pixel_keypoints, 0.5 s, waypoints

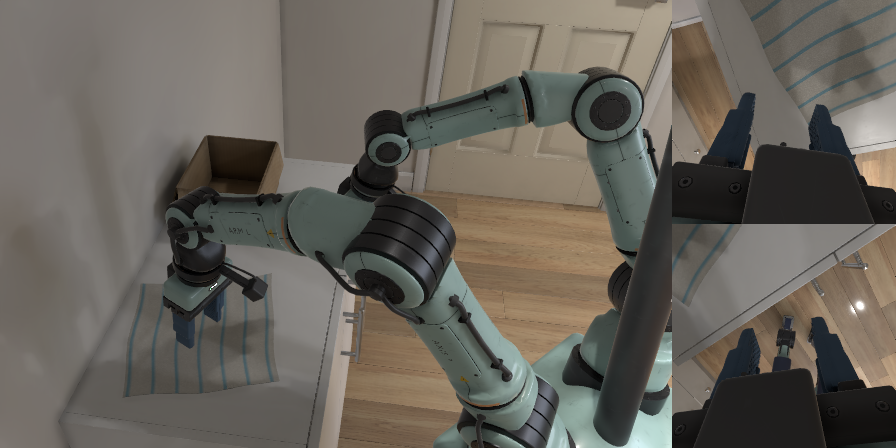R 26 31 1041, -22 71 67, 50 -51 70, 50. L -209 154 921, -15 72 67, 51 -52 68, 52. Camera 877, 3 -76 -64

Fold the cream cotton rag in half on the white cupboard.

R508544469475630467481596462 L350602519347653511334695519
